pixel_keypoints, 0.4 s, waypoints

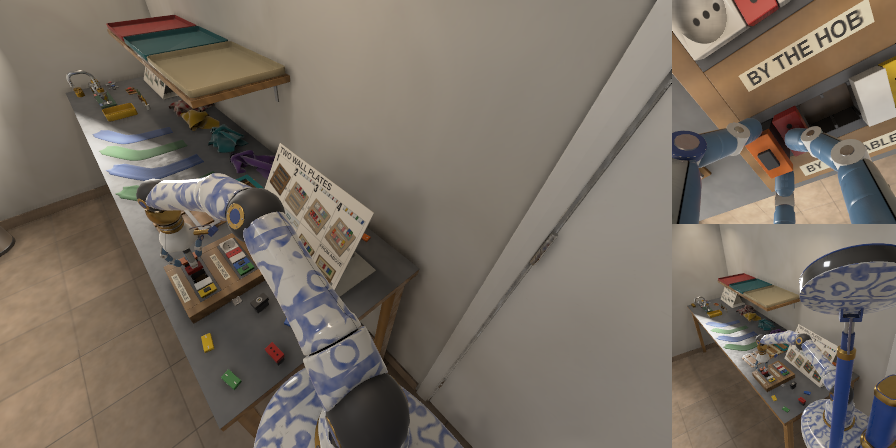R -418 106 858, -4 68 73, -34 68 -65, 33, tips 0 -30 147, 9 5 146, -29 18 147. Base. Head -39 45. Camera 743, 0 -71 -70

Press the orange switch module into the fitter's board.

R341514502360547497351562508t500499500i500501500m504495499 B500500500
